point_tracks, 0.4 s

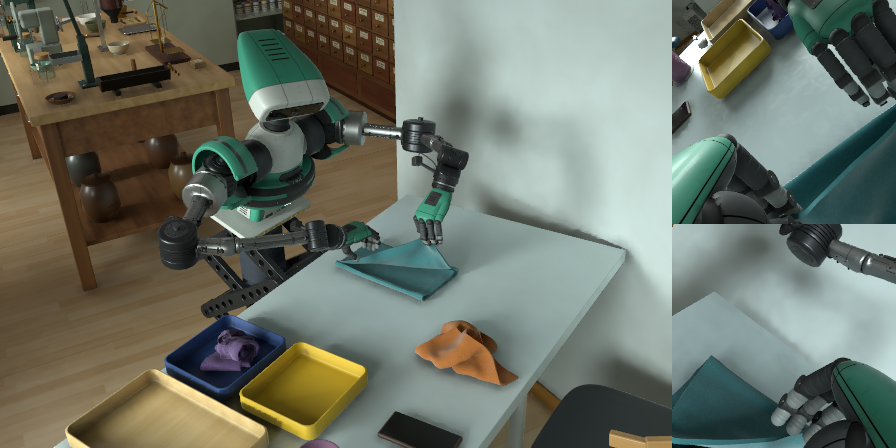R 67 73 1957, 34 63 70, 57 -73 38, 30, tips 15 24 124, 21 69 126, 4 70 125, -13 70 121, -27 72 110. L 239 39 1897, 11 84 52, 65 -46 60, 0, tips 15 -40 125, 21 -51 126, 3 -51 126, -13 -47 122, -27 -49 110. Base. Camera 1075, -6 -88 -47
0: (345.5, 221.6, 1.874)
1: (354.9, 257.0, 1.947)
2: (365.3, 243.2, 1.967)
3: (0.015, 0.024, 0.124)
4: (0.021, 0.069, 0.126)
5: (0.004, 0.070, 0.125)
6: (-0.013, 0.070, 0.121)
7: (-0.027, 0.072, 0.110)
10: (424.6, 198.4, 1.834)
11: (429.2, 236.4, 1.903)
12: (424.7, 240.0, 1.891)
13: (0.015, -0.040, 0.125)
14: (0.021, -0.051, 0.126)
15: (0.003, -0.051, 0.126)
16: (-0.013, -0.047, 0.122)
17: (-0.027, -0.049, 0.110)
base: (0.000, 0.000, 0.000)

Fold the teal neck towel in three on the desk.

0: (349.9, 218.0, 1.893)
1: (359.0, 253.1, 1.967)
2: (369.3, 239.5, 1.986)
3: (0.015, 0.025, 0.124)
7: (-0.027, 0.071, 0.110)
10: (424.6, 198.5, 1.834)
11: (429.1, 236.5, 1.903)
12: (424.7, 240.1, 1.891)
13: (0.018, -0.070, 0.112)
14: (0.019, -0.034, 0.118)
15: (0.005, -0.042, 0.122)
17: (-0.028, -0.050, 0.109)
